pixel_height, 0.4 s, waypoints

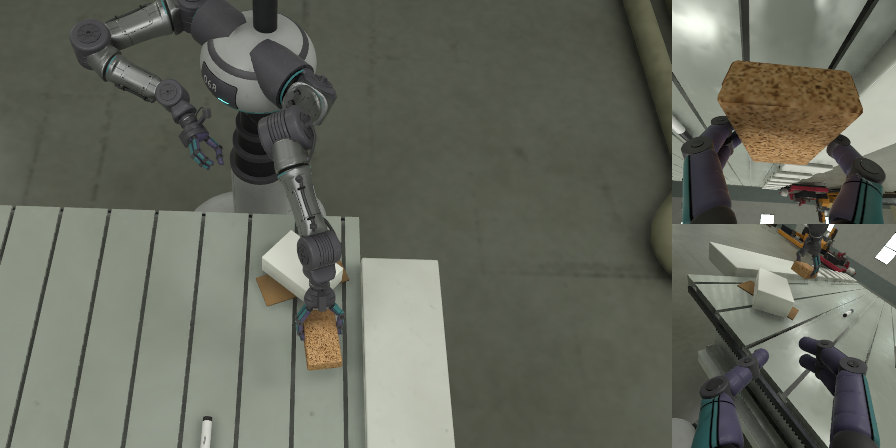R -163 1337 1068, 56 28 -78, -62 -48 -62, 22, tips 0 -17 96, 8 16 96, -8 16 96. L 63 1355 693, 6 88 -48, 99 1 14, 56, tips 0 34 96, 8 -33 97, -8 -33 97. Camera 1447, 6 82 57, 100 -7 0

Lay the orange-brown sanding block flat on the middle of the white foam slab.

R213161109500500500501t500500500i500500500m500500500 L306280100501450500486t500471494i500525496m500526495
